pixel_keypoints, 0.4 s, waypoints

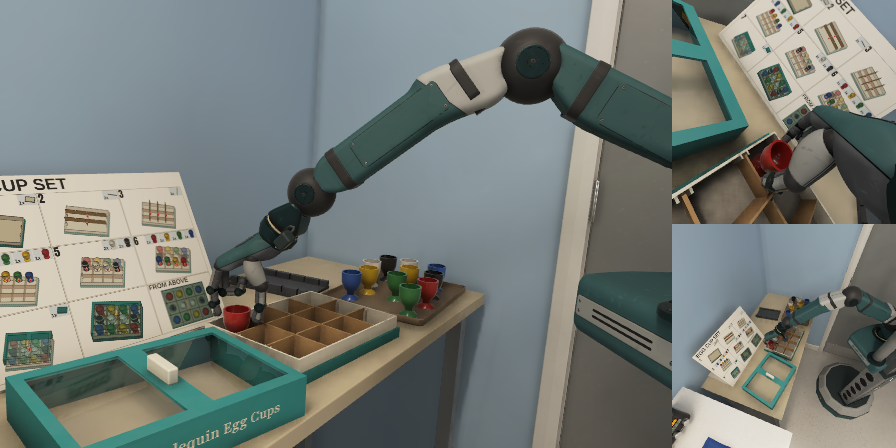R -164 144 871, -7 98 16, -96 -11 27, 35, tips 14 12 124, 15 82 126, 6 43 70. Base. Camera 354, 6 -98 -16

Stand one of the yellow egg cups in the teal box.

R406502501418613501388605502t501500500i500500500m500501504 B500500500
